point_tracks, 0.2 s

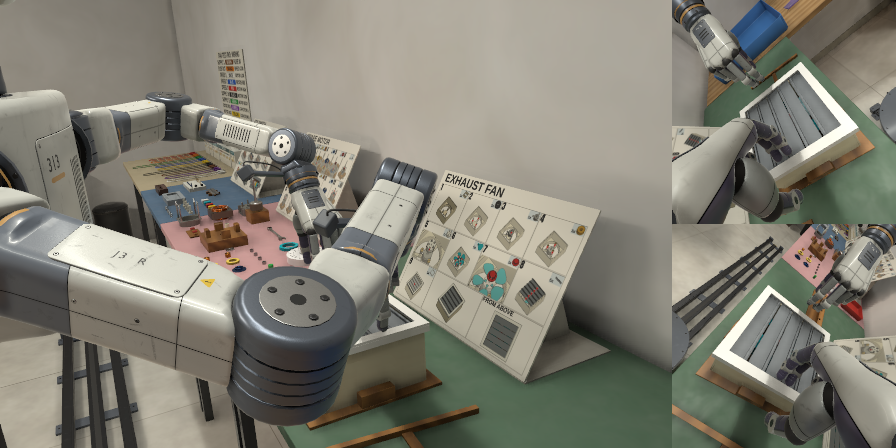R 56 135 856, 12 97 20, -35 -15 92, 41, tips 15 19 124, 24 75 125, 7 75 125, -10 40 66, -21 39 59. L -42 73 1080, 5 93 37, -44 -31 84, 43, tips 15 -18 124, 24 -76 125, 6 -76 125, -10 -40 66, -22 -39 59. Base. Camera 1346, -8 -95 -29
0: (364.2, 236.0, 0.832)
1: (381.6, 321.0, 0.828)
2: (364.5, 308.9, 0.884)
3: (0.015, 0.019, 0.124)
4: (0.024, 0.075, 0.125)
5: (0.007, 0.075, 0.125)
6: (-0.010, 0.040, 0.066)
7: (-0.021, 0.039, 0.059)
10: (308.4, 201.7, 1.035)
11: (305.9, 256.2, 1.106)
12: (319.5, 268.8, 1.053)
13: (0.015, -0.018, 0.124)
14: (0.024, -0.076, 0.125)
15: (0.006, -0.076, 0.125)
16: (-0.010, -0.040, 0.066)
17: (-0.022, -0.039, 0.059)
base: (0.000, 0.000, 0.000)

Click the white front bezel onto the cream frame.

0: (378.1, 233.0, 0.785)
1: (392.9, 328.0, 0.768)
2: (377.5, 305.3, 0.855)
3: (0.015, 0.004, 0.124)
4: (0.023, 0.090, 0.126)
5: (0.007, 0.089, 0.126)
6: (-0.010, 0.041, 0.065)
10: (299.8, 186.9, 1.072)
11: (292.3, 240.1, 1.148)
12: (316.8, 253.9, 1.078)
13: (0.015, -0.004, 0.124)
14: (0.024, -0.089, 0.125)
15: (0.006, -0.089, 0.125)
16: (-0.010, -0.040, 0.067)
17: (-0.021, -0.039, 0.059)
